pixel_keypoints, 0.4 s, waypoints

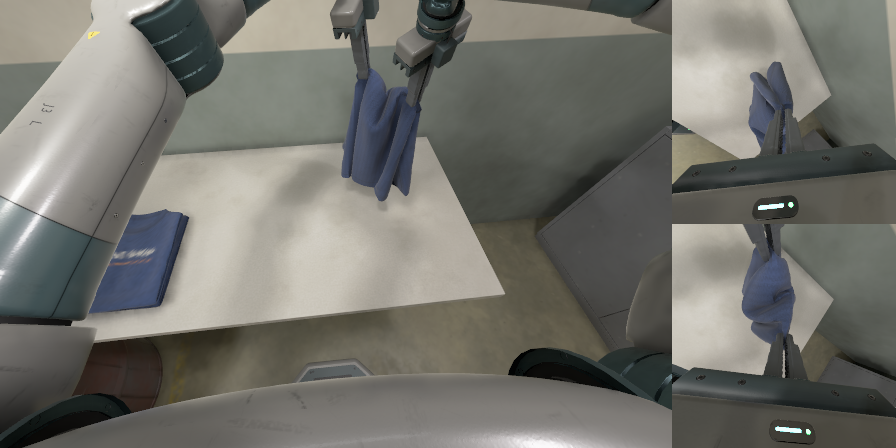R 181 -292 584, 9 24 97, 82 -58 7, 5. L 69 -374 616, 24 37 90, 34 -90 28, 6. Base. Head -5 55. Camera 1560, 0 -57 -82

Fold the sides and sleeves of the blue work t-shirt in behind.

R582251492565322494571315495 L503170456511253468507261472 B500500500 E499500
